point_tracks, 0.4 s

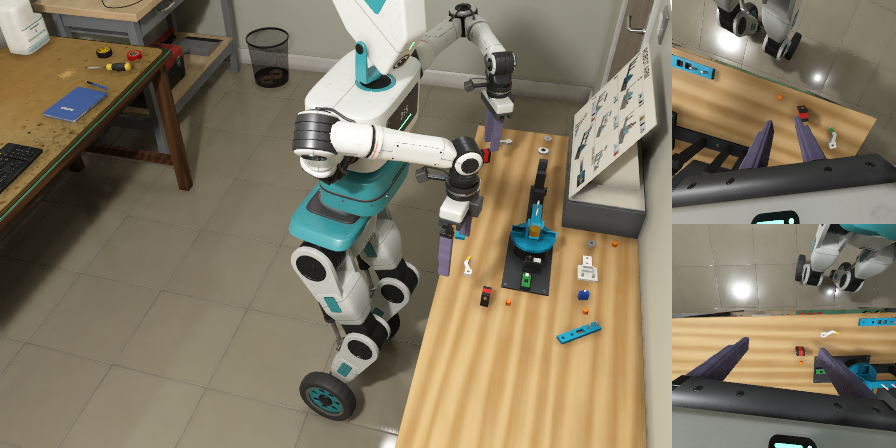R 265 58 1489, 4 74 67, 45 -61 65, 128. L 461 -242 1977, 4 75 66, -18 -64 74, 39. Base. Camera 2110, -4 -74 -67
0: (458.3, 208.1, 1.409)
1: (442.4, 270.5, 1.441)
2: (464.5, 228.4, 1.538)
10: (495.0, 106.4, 1.898)
11: (487.0, 136.0, 1.999)
12: (494.0, 147.0, 1.955)
base: (0.000, 0.000, 0.000)

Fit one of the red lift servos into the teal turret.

0: (458.3, 207.9, 1.410)
1: (442.4, 270.4, 1.441)
2: (464.5, 228.3, 1.538)
10: (490.7, 106.5, 1.947)
11: (483.4, 134.9, 2.049)
12: (488.8, 146.0, 2.006)
